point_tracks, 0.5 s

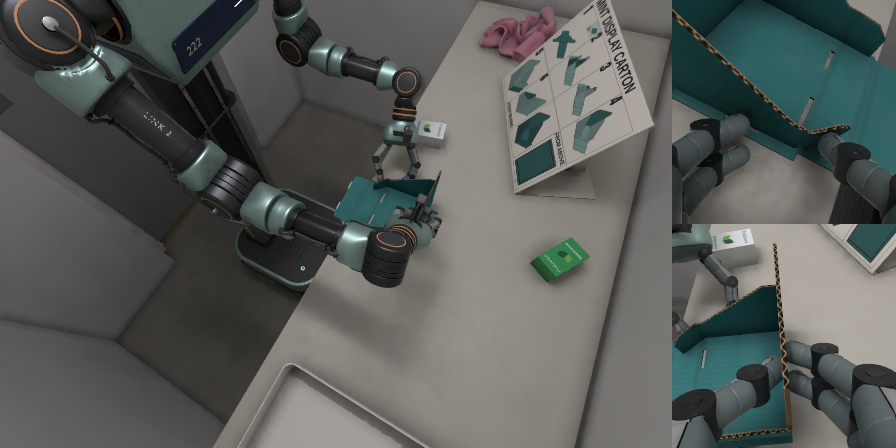R 185 -21 729, 45 -32 83, 86 41 -30, 0, tips 0 -7 144, 12 7 146, -12 8 146. L 154 -125 901, -11 94 33, -99 -11 -3, 47, tips 0 33 146, 12 -31 146, -12 -31 147. Base. Camera 796, -10 -44 -89
0: (404.9, 232.6, 0.629)
1: (415.7, 211.6, 0.732)
2: (424.3, 215.2, 0.726)
3: (0.000, -0.007, 0.144)
4: (0.012, 0.007, 0.146)
5: (-0.012, 0.008, 0.146)
10: (400.4, 130.7, 0.861)
11: (380.0, 175.2, 0.900)
12: (404.7, 178.0, 0.903)
13: (0.000, 0.033, 0.146)
14: (0.012, -0.031, 0.146)
15: (-0.012, -0.031, 0.147)
base: (0.000, 0.000, 0.000)

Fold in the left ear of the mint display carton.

0: (404.8, 233.3, 0.633)
1: (415.3, 212.2, 0.736)
2: (423.9, 215.9, 0.730)
3: (0.000, 0.013, 0.134)
4: (0.012, -0.008, 0.139)
5: (-0.012, -0.008, 0.138)
10: (389.1, 133.8, 0.861)
11: (386.5, 181.2, 0.891)
12: (399.5, 178.6, 0.902)
13: (0.000, 0.017, 0.142)
14: (0.012, -0.018, 0.143)
15: (-0.012, -0.019, 0.144)
